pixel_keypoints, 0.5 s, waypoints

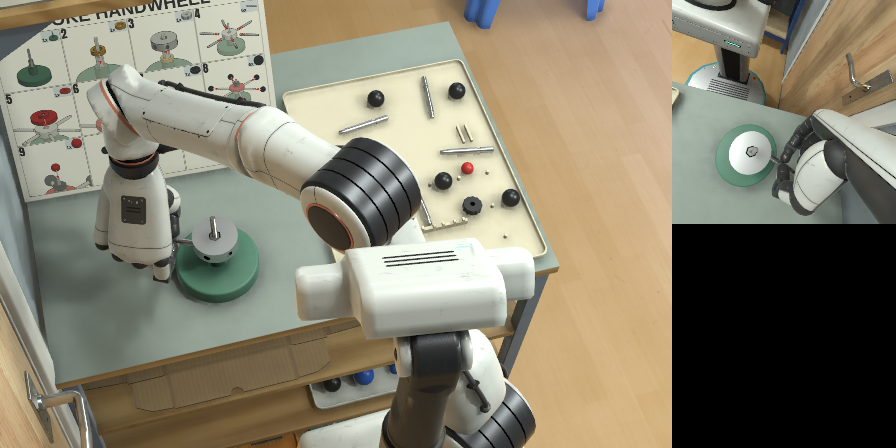R -246 26 1593, 6 18 98, -11 98 -17, 0, tips 25 53 154, 27 78 156, 9 64 92, -15 60 81, -31 58 74. Base. Camera 2333, 3 -54 -84

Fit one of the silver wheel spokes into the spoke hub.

R331514495338521496340545496t500503498i501496498m500499500r500500500l501500501 B500500500
